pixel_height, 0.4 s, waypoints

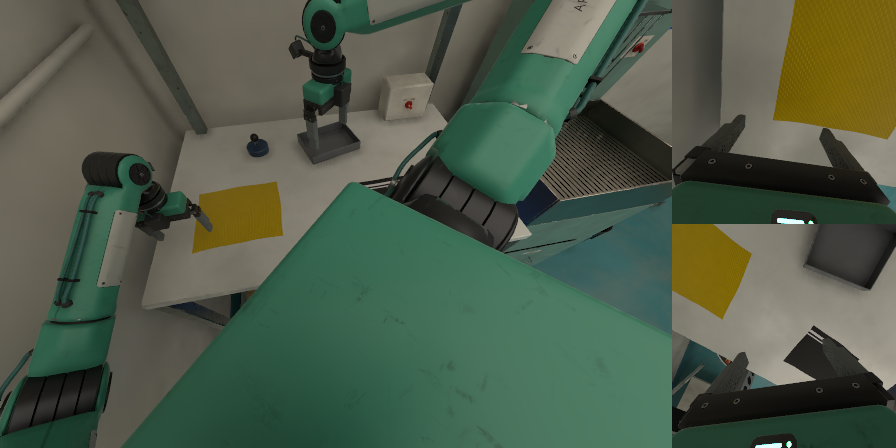R -16 340 483, 0 100 0, 56 0 83, 110. L -395 505 296, 0 100 -1, 97 0 24, 110. Camera 584, 0 85 53, 100 0 0

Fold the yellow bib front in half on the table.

R324131205489535513500 L184231077500503500500
